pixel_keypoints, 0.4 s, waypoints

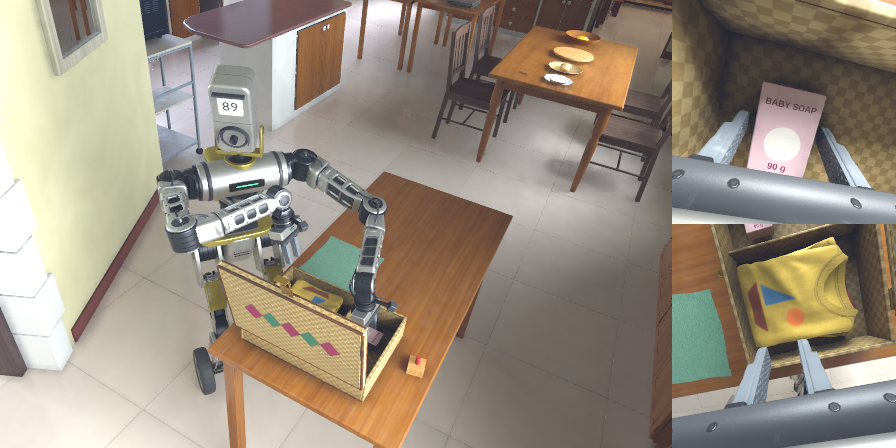R -135 101 1609, 15 86 48, -49 49 -72, 32. L 99 352 1641, 8 85 53, -49 49 -72, 76. Base. Camera 1287, 8 -80 -60

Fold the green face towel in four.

L531567455525628457538600459
